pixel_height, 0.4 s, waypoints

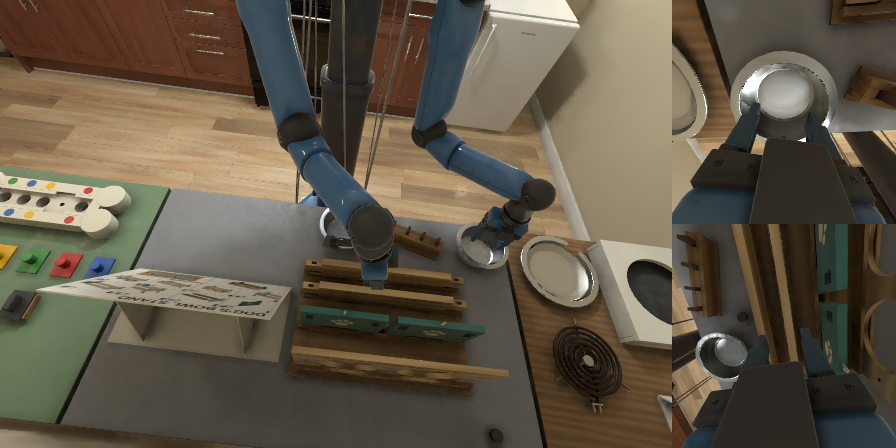R 145 647 261, 24 97 2, -7 4 -100, 46. L 503 756 419, 0 100 0, -94 0 34, 64. Base. Camera 833, 7 86 51, 100 -8 0

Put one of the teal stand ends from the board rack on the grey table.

R360305193494502498500 L486239078 B500500500
